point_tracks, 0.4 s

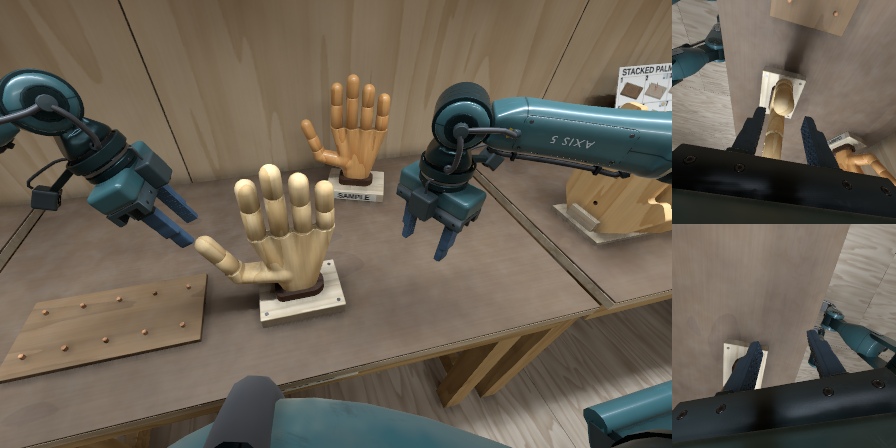R 145 27 486, 0 73 69, 63 53 -56, 56. L -230 3 453, 37 61 70, -23 -67 71, 45. Base. Camera 556, 0 -73 -69
0: (441.5, 178.9, 0.404)
1: (405.7, 227.1, 0.508)
2: (442.6, 253.4, 0.465)
10: (114.6, 166.4, 0.370)
11: (187.0, 211.6, 0.476)
12: (181.4, 240.3, 0.430)
base: (0.000, 0.000, 0.000)

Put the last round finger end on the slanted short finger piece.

10: (76.1, 134.1, 0.335)
11: (163.5, 190.7, 0.442)
12: (154.5, 219.4, 0.396)
